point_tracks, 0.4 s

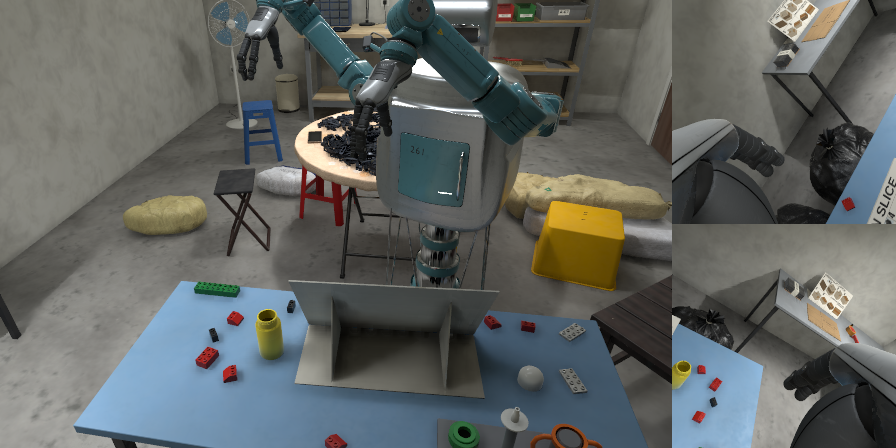R -172 -374 1130, 3 85 52, -53 46 -71, 96, tips 15 -12 123, 21 106 124, 4 106 125. L 68 -151 847, 3 85 52, 53 -45 72, 96, tips 15 12 123, 21 -106 124, 4 -106 125. Base. Camera 859, -3 -86 -52
0: (257.9, 14.5, 1.067)
1: (278.6, 63.3, 1.171)
2: (247.9, 73.9, 1.088)
3: (0.015, -0.012, 0.123)
4: (0.021, 0.106, 0.124)
5: (0.004, 0.106, 0.125)
10: (373.0, 71.9, 0.785)
11: (386.8, 129.7, 0.888)
12: (356.6, 150.7, 0.805)
13: (0.015, 0.012, 0.123)
14: (0.021, -0.106, 0.124)
15: (0.004, -0.106, 0.125)
base: (0.000, 0.000, 0.000)

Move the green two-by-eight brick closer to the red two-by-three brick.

0: (258.3, 14.1, 1.067)
1: (278.9, 63.0, 1.171)
2: (248.3, 73.5, 1.088)
10: (373.5, 71.4, 0.785)
11: (387.2, 129.2, 0.888)
12: (357.0, 150.1, 0.805)
base: (0.094, -0.055, 0.001)
